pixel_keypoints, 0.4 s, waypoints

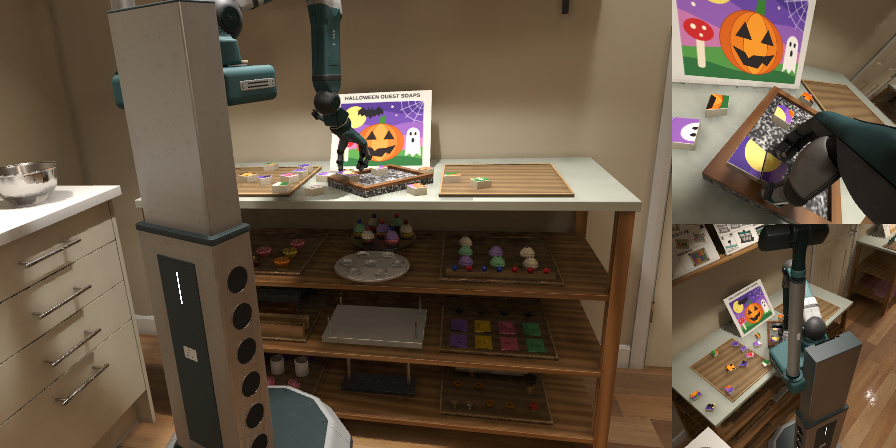R 45 -181 1625, -12 89 44, 90 -10 43, 49, tips 15 14 125, 21 79 125, 4 79 126. Base. Camera 402, -6 -95 -31

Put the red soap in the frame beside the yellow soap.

R482356537467409534481408537t500500500i500501500m500501500 B500500500
